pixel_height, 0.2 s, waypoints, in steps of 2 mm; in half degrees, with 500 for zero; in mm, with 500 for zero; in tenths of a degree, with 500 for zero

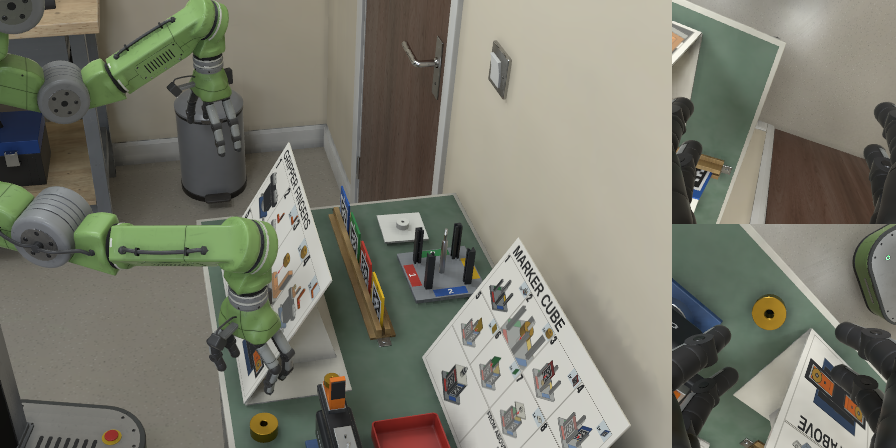R -114 1083 1044, -1 100 0, -85 0 52, 76, tips 18 -46 146, 18 46 147, -18 46 147, -18 -46 147. L -236 1014 1656, 0 100 0, -53 0 85, 126, tips 18 74 147, 18 -74 147, -18 -74 147, -18 74 147. Base. Camera 2025, 1 60 80, 100 -2 0

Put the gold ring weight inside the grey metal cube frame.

R254373466500492499499t500499500i500500500m500500500r500500500 L212131506500517500500
